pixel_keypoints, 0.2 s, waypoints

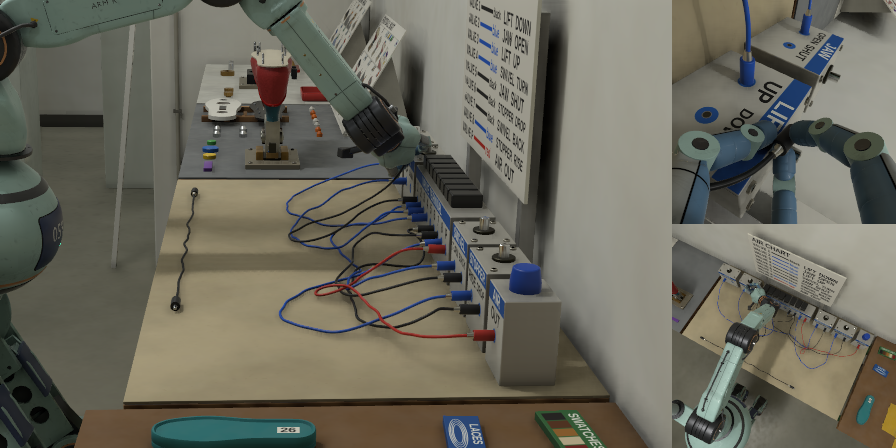R 134 -134 2089, 30 12 95, 31 -95 2, 12, tips 0 -15 146, 12 7 146, -12 7 146. Base. Camera 1344, 2 -96 -28

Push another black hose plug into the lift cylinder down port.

R554373500569400500572384500t500502499i497499499m503497499 B500500500
